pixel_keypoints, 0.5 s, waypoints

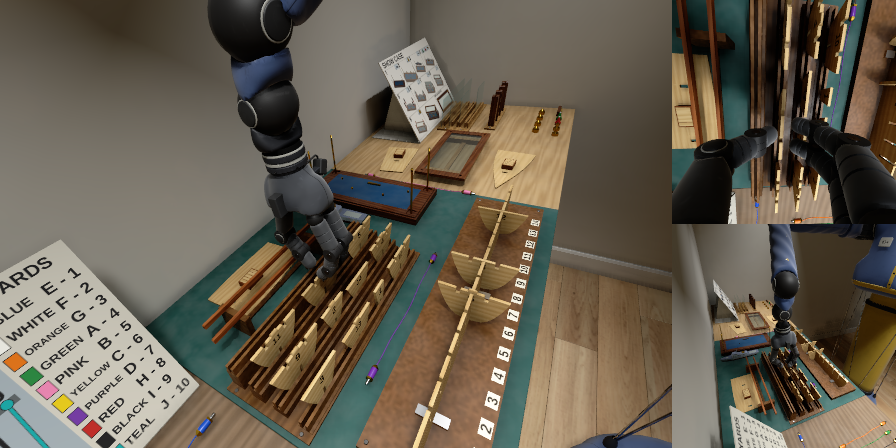R -31 63 564, 21 82 54, 83 15 -54, 16, tips 0 -20 177, 15 18 178, -15 19 178. Base. Camera 509, -12 -79 -59

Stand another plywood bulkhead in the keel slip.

R467488536476568534494576530t500500500i500500500m500501500 B500500500
